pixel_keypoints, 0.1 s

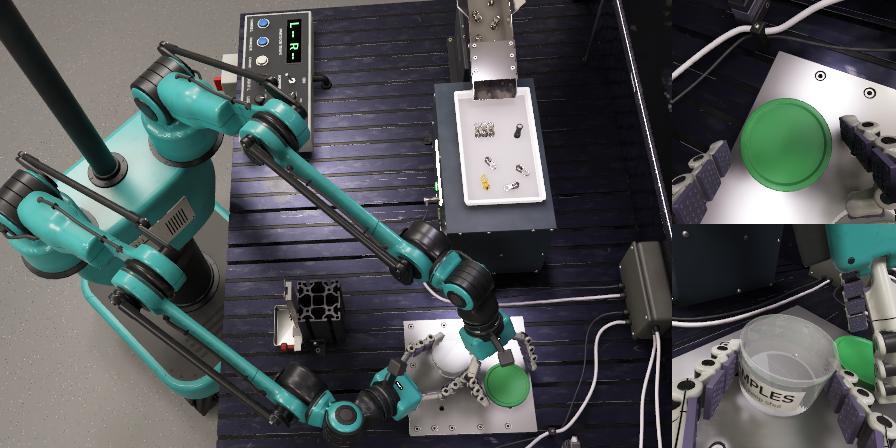R 216 252 1457, 79 -38 48, 58 70 -41, 73. L 317 292 1430, 37 75 55, -81 55 -19, 100. Camera 1463, -8 -45 -89

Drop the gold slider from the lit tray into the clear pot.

R565742500598671499627724501 L654666489646760490695702490
